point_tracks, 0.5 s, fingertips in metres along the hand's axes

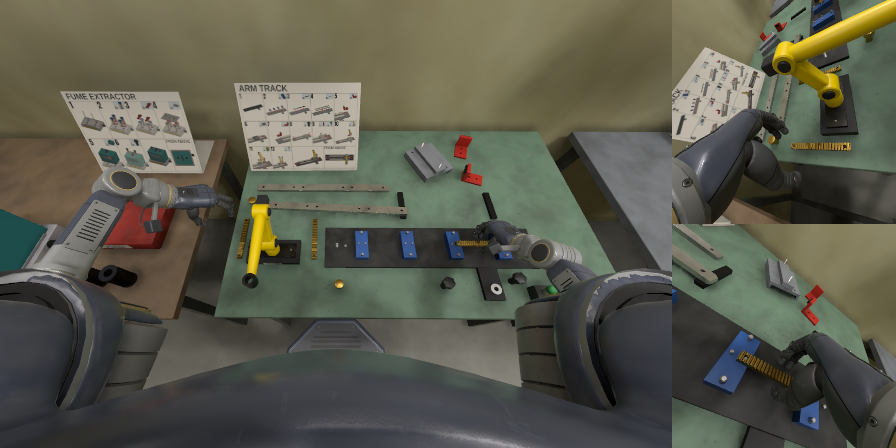R 458 58 759, -4 43 90, 5 -90 43, 31, tips 15 24 124, 24 70 126, 6 69 125, -10 42 60, -22 40 54. L -351 -19 704, 0 47 88, -87 44 -23, 62, tips 15 -8 124, 24 -85 125, 7 -85 125, -10 -40 66, -21 -39 59. Base. Head 0 62. Camera 746, 0 -47 -88
0: (505.3, 225.4, 0.651)
1: (481.1, 249.0, 0.748)
2: (477.7, 234.0, 0.770)
3 thumb: (0.015, 0.024, 0.124)
4 index: (0.024, 0.070, 0.126)
5 middle: (0.006, 0.069, 0.125)
6 ring: (-0.010, 0.042, 0.060)
7 little: (-0.022, 0.040, 0.054)
10: (194.6, 192.9, 0.598)
11: (202.0, 222.6, 0.694)
12: (229.3, 210.4, 0.713)
13 thumb: (0.015, -0.008, 0.124)
14 index: (0.024, -0.085, 0.125)
15 middle: (0.007, -0.085, 0.125)
16 ring: (-0.010, -0.040, 0.066)
17 little: (-0.021, -0.039, 0.059)
base: (0.000, 0.000, 0.000)
head: (0.000, 1.083)

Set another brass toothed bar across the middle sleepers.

0: (501.4, 220.3, 0.630)
1: (477.7, 245.5, 0.727)
2: (472.9, 229.9, 0.749)
3 thumb: (0.015, 0.023, 0.124)
4 index: (0.023, 0.070, 0.126)
6 ring: (-0.010, 0.040, 0.065)
7 little: (-0.021, 0.039, 0.059)
10: (194.6, 192.9, 0.598)
11: (201.9, 222.6, 0.694)
12: (229.4, 210.4, 0.714)
head: (0.001, 1.081)
